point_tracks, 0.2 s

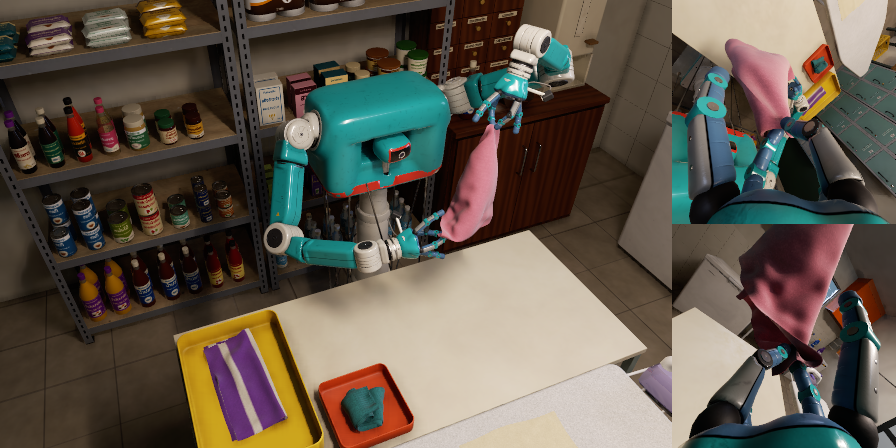R 289 29 1528, 95 -28 11, 26 60 -76, 0, tips 0 1 123, 76 0 122, 0 10 127, -82 0 119. L 409 -253 1426, -32 90 31, 46 43 -78, 0, tips 0 4 123, 76 0 122, 0 -9 122, -75 0 122. Base. Camera 1307, -2 -76 -64
0: (399.3, 245.9, 1.515)
1: (439.2, 231.2, 1.536)
2: (442.1, 235.7, 1.520)
3: (0.000, 0.001, 0.123)
4: (0.076, 0.000, 0.122)
5: (0.000, 0.010, 0.127)
6: (-0.082, 0.000, 0.119)
10: (515.1, 77.7, 1.388)
11: (498.1, 124.8, 1.418)
12: (492.8, 122.5, 1.433)
13: (0.000, 0.004, 0.123)
14: (0.076, 0.000, 0.122)
15: (0.000, -0.009, 0.122)
16: (-0.075, 0.000, 0.122)
base: (0.000, 0.000, 0.000)

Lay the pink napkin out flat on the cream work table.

0: (396.1, 237.8, 1.490)
1: (436.3, 228.4, 1.524)
2: (439.3, 232.8, 1.508)
3: (0.000, 0.010, 0.118)
4: (0.075, 0.000, 0.122)
5: (0.000, -0.010, 0.115)
6: (-0.085, 0.000, 0.118)
10: (521.9, 83.5, 1.403)
11: (503.2, 129.4, 1.431)
12: (497.8, 127.0, 1.446)
13: (0.000, -0.004, 0.118)
14: (0.076, 0.000, 0.121)
15: (0.000, 0.002, 0.117)
16: (-0.076, 0.000, 0.122)
